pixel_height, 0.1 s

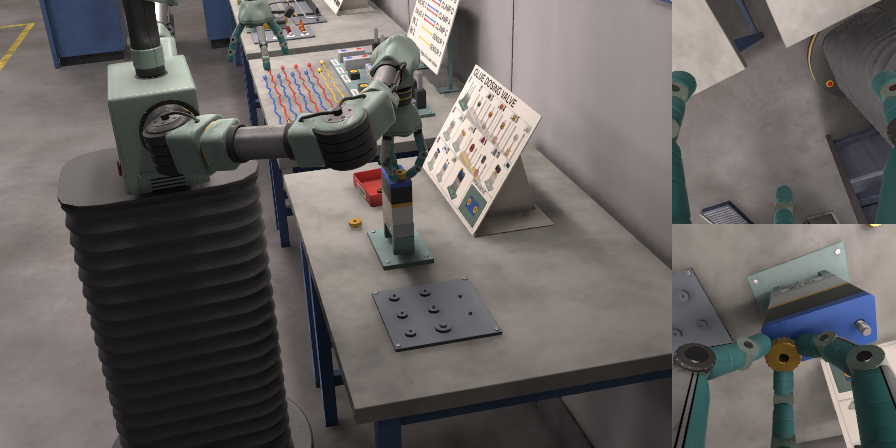R 83 665 1522, 0 100 0, 62 0 78, 24, tips 0 -20 146, 17 10 146, -17 9 146. L -233 540 2027, 0 100 0, 25 0 -97, 142, tips 0 82 147, 71 -41 147, -71 -41 147. Base. Camera 864, -3 45 89, 100 7 0

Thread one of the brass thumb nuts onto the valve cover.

R399171199500462500501t500498500i501501500m499500500 L260056323
